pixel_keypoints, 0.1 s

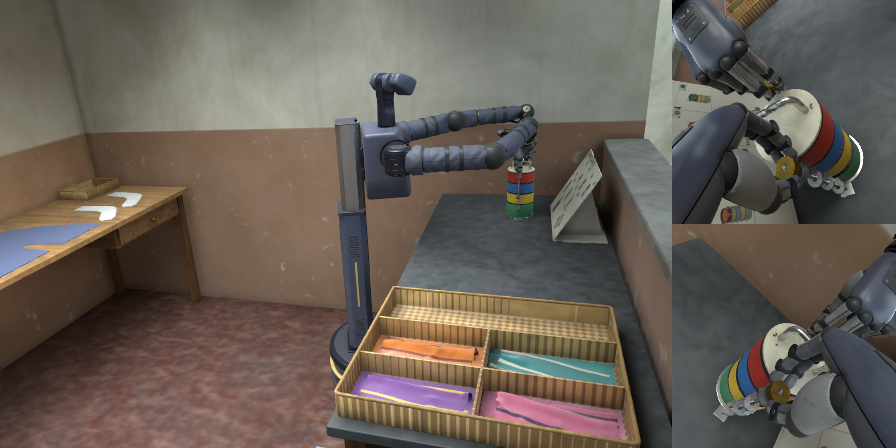R 768 -234 2251, 7 94 34, 19 -35 92, 18, tips 15 30 124, 24 62 126, 6 63 125, -10 40 59, -21 40 54. L 823 -279 2370, 8 94 34, 25 -35 90, 16, tips 15 -30 124, 23 -60 125, 6 -63 126, -10 -43 56, -22 -42 51. Base. Camera 1630, -8 -94 -34

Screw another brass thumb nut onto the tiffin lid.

R682374499680417503681415496t501514496i498489497m500493497r500501497l500501498 L685364500684404497684405503t500483494i498509497m500512495r500500500l500500500 B500500500
